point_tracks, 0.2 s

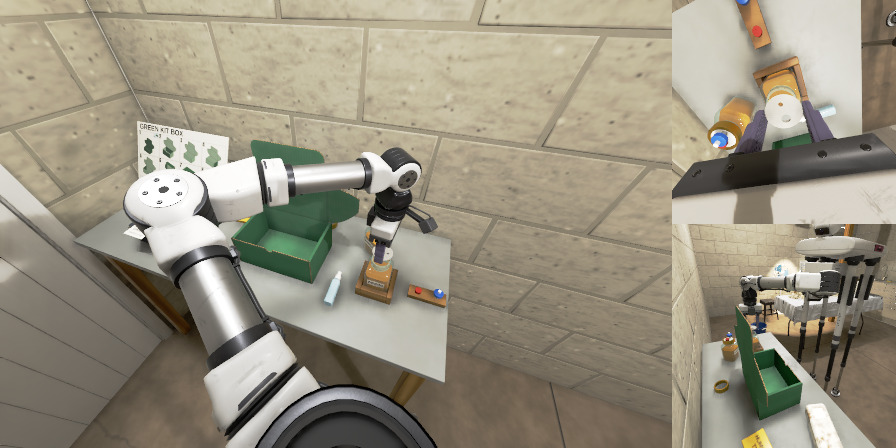R 116 64 610, 0 73 68, -45 61 -66, 50. Base. Camera 623, 0 -73 -68
0: (389.2, 211.6, 0.529)
1: (386.4, 239.6, 0.633)
2: (377.3, 258.8, 0.587)
base: (0.000, 0.000, 0.000)

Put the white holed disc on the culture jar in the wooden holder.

0: (388.7, 214.3, 0.538)
1: (385.7, 241.7, 0.641)
2: (377.5, 260.2, 0.597)
